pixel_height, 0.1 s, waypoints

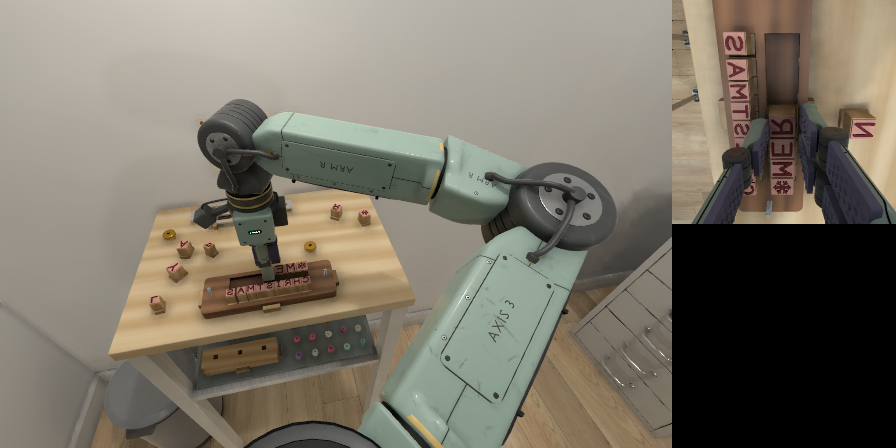R -122 418 343, 0 100 0, -19 0 98, 25. Base. Camera 475, 0 68 73, 100 0 0

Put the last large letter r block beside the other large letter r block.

R279248065500511500503 B500499501
